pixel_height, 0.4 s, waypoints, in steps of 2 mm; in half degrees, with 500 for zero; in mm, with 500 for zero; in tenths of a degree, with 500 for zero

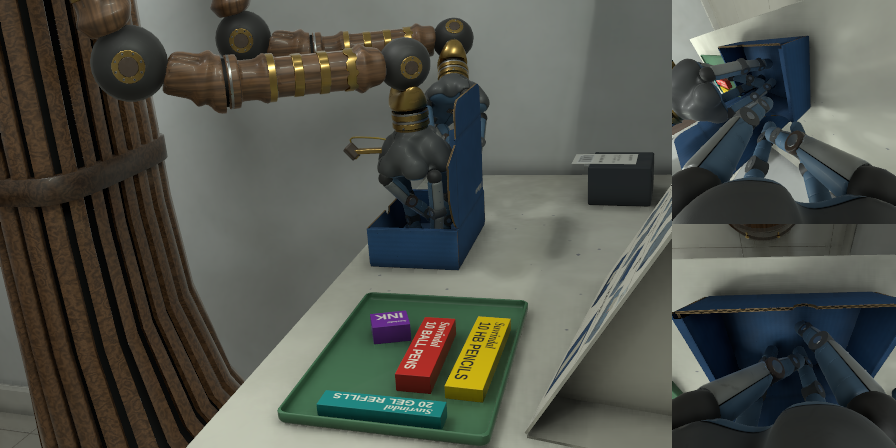R 109 422 1246, 5 100 6, 91 -7 40, 0, tips 0 28 160, 32 5 189, -1 37 191, -31 3 189. L 185 343 1385, -12 72 -69, -35 62 71, 0, tips 0 -25 163, 32 -5 189, -2 -34 191, -32 -3 190. Base. Camera 1254, -3 30 95, 100 9 0

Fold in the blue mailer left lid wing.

R421236410504499502500t500502499i500500500m500495499r487505500 L458162460506463525500t500497497i500501500m504506498r500500500
